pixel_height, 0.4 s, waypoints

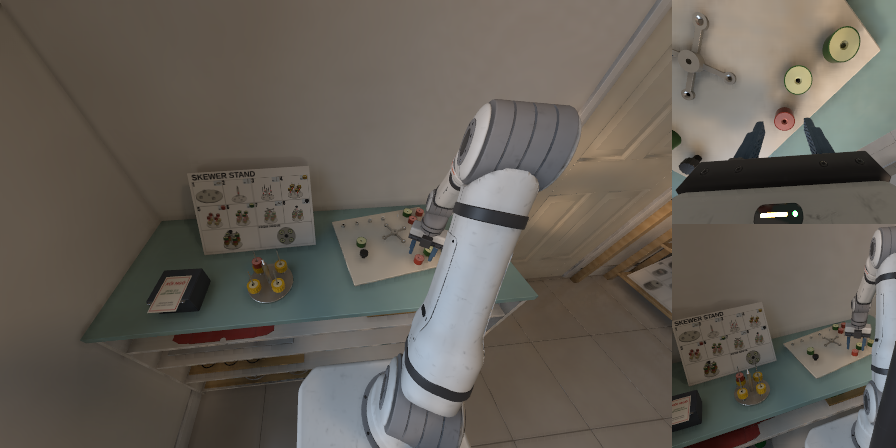R 297 614 496, 0 100 0, 87 0 -49, 56. Base. Camera 671, 0 69 73, 100 0 0

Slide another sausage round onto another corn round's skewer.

R419257035500500500491 B500500500
